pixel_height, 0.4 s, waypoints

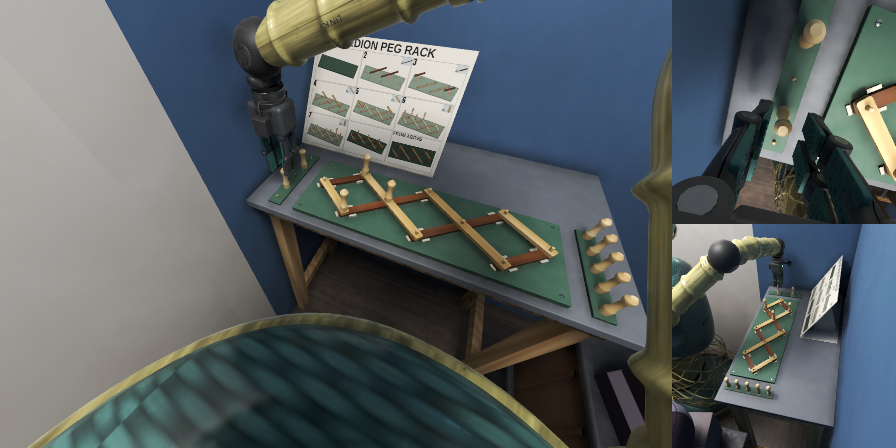R -130 362 494, 0 100 0, 91 0 -42, 32. Base. Camera 434, 0 77 64, 100 0 0

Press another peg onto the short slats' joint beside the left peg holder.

R285178019 B500500500
